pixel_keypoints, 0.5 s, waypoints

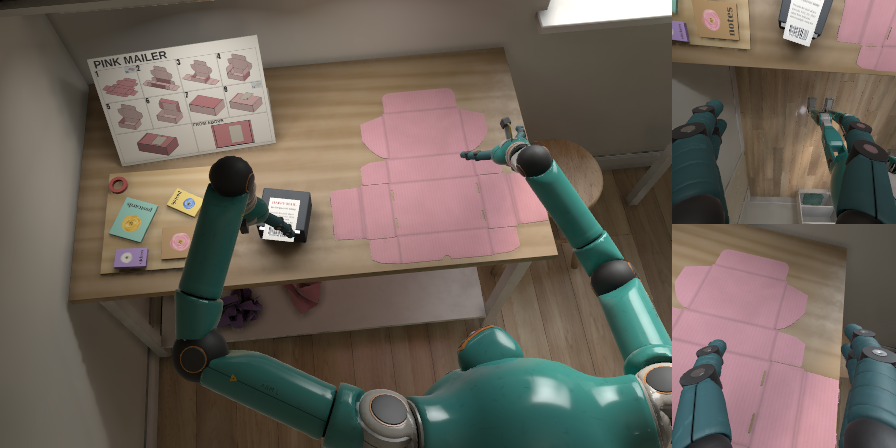R 387 -196 1579, -13 -28 95, 93 -36 2, 126, tips 0 -75 146, 12 74 147, -12 74 147. L -166 25 1277, 3 44 90, 100 -10 2, 126, tips 0 75 145, 12 -74 147, -12 -74 147. Base. Camera 2286, -3 -44 -90

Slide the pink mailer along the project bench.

R686403522642389520699381519t500500500i500500500m500500500 L408475502453510502382521503 B500500500
